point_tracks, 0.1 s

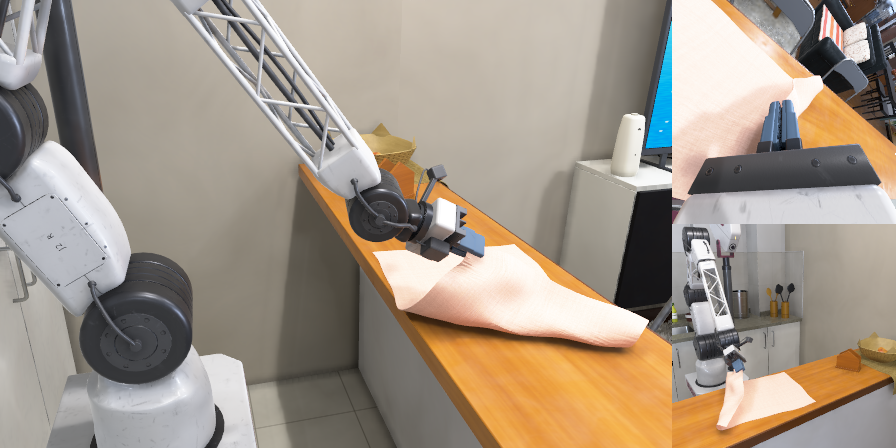R 229 37 921, 89 36 27, 42 -46 -78, 2. Camera 504, 0 -93 -37
0: (411.5, 219.0, 0.889)
1: (469.6, 248.4, 0.930)
2: (477.8, 242.8, 0.913)

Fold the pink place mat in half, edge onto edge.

0: (408.6, 213.8, 0.909)
1: (466.1, 243.0, 0.948)
2: (473.4, 236.1, 0.934)
